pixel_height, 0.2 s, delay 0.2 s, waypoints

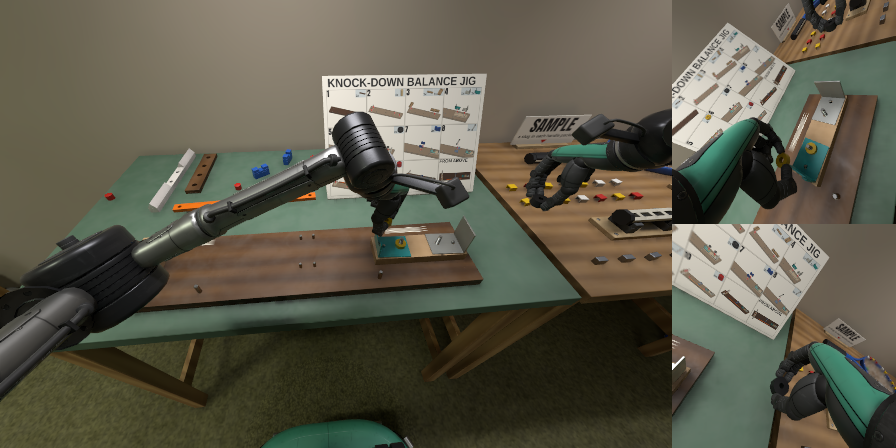R 405 296 364, 0 100 0, 8 0 100, 23, tips 15 27 125, 24 65 126, 6 65 125, -11 43 56, -22 42 51. L 99 329 319, 0 100 0, -54 -1 -84, 8, tips 18 -30 107, 18 -62 108, 6 -44 64, -10 -42 58, -21 -42 52. Base. Head -5 38. Camera 434, 1 72 70, 100 -1 0

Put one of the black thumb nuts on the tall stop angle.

R541196138500500500485t500504499i499497499m500498499r500499503l501499503 L420224105501491500492t500498498i501506497m500500500r500500500l501501501 B500500500
